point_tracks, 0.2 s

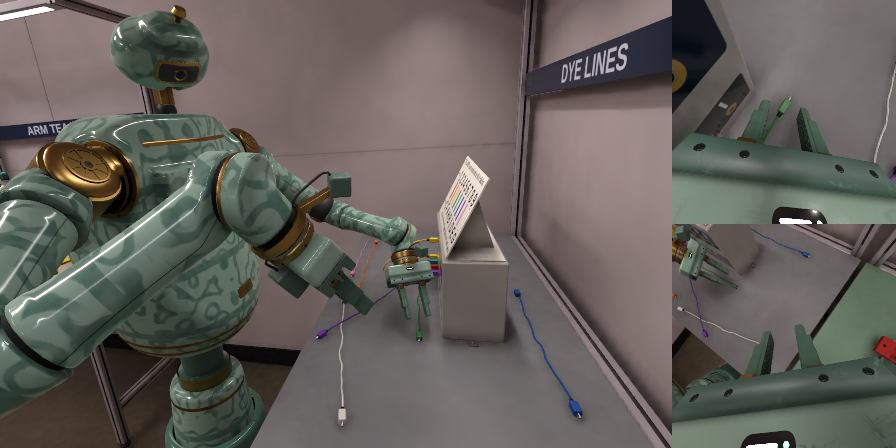R 23 96 462, 59 61 52, 53 19 -83, 30. L 200 218 874, 15 92 -36, -99 12 -12, 38. Base. Camera 528, -8 -96 -28
0: (291.9, 242.5, 0.400)
1: (342.1, 289.9, 0.483)
2: (364.0, 303.9, 0.441)
10: (405.5, 264.7, 0.917)
11: (405.2, 313.5, 0.871)
12: (427.8, 310.0, 0.877)
base: (0.000, 0.000, 0.000)

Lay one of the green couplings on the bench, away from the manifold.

0: (292.0, 242.5, 0.400)
1: (342.2, 289.9, 0.483)
2: (364.1, 303.9, 0.441)
10: (406.3, 276.2, 0.916)
11: (405.7, 325.6, 0.869)
12: (428.4, 322.1, 0.876)
